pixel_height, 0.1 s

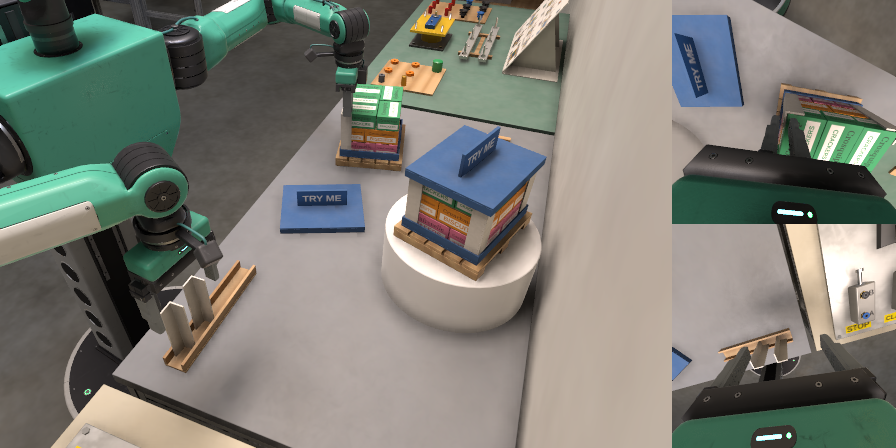R -217 553 471, 0 100 0, -50 0 -87, 103. L 31 610 1140, 0 100 0, 15 0 99, 14. Base. Camera 778, 0 66 75, 100 0 0

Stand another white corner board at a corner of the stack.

R184296225 L347109168500500500511 B500500500
